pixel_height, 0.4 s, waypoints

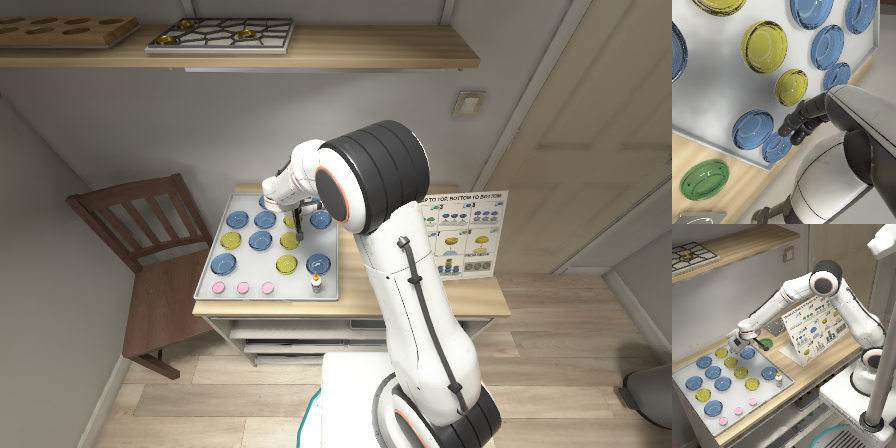R -56 691 649, 67 52 53, -73 58 36, 104, tips 21 4 177, 34 129 178, 9 129 178, -14 57 93, -31 56 85. Base. Head 0 50. Camera 828, 0 77 64, 100 0 0

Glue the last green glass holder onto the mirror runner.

R333198131506535535499t500501500i500499500m500500500r500500500l500500499 B500500500
